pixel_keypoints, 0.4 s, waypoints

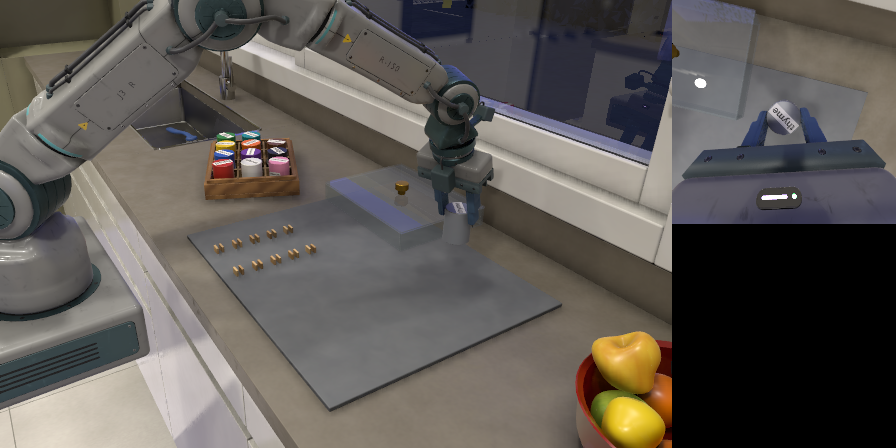R 205 -21 998, 20 73 65, 77 30 -57, 45. Base. Camera 563, 0 -89 -46

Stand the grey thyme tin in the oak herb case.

R583348545578427538604439545 B500500500
